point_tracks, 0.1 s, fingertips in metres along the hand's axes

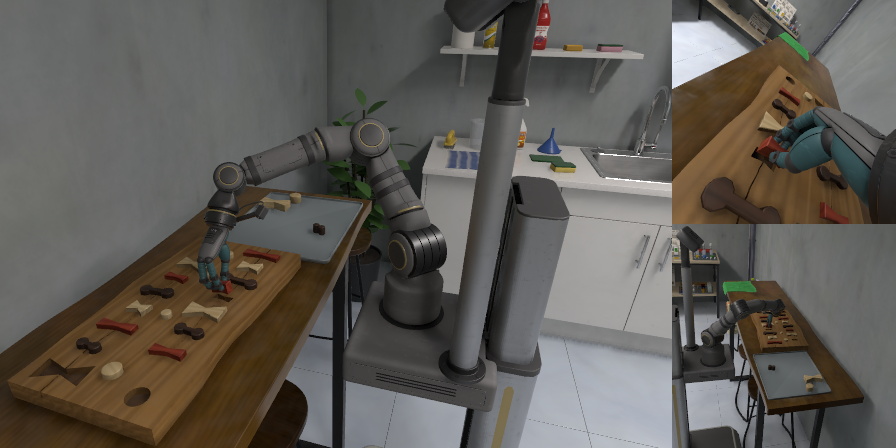R -238 121 914, 12 93 36, -45 37 -81, 6, tips 12 30 104, 21 47 106, 6 49 105. Base. Camera 580, 1 -90 -43
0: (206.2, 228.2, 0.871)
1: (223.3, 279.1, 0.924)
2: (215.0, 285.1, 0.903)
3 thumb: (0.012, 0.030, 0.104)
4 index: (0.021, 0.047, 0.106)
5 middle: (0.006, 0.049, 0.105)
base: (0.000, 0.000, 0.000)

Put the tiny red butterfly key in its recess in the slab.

0: (206.6, 234.6, 0.882)
1: (222.8, 286.3, 0.928)
2: (216.3, 290.8, 0.912)
3 thumb: (0.015, 0.044, 0.099)
4 index: (0.018, 0.038, 0.101)
5 middle: (0.005, 0.042, 0.102)
